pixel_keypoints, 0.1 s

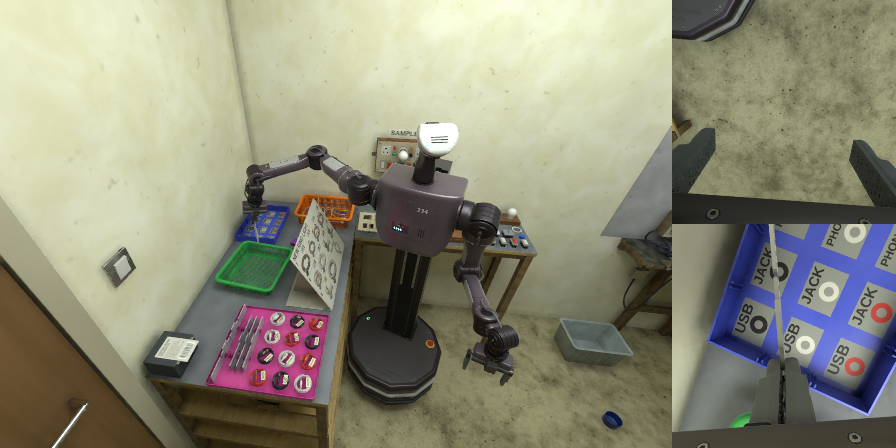R -410 -15 1536, -21 69 70, 93 -7 35, 2. L 507 513 1057, 0 81 59, 89 27 -37, 110. Base. Camera 1818, 0 -81 -59

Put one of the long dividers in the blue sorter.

R416461526416486528418486524 L656692500 B500500500
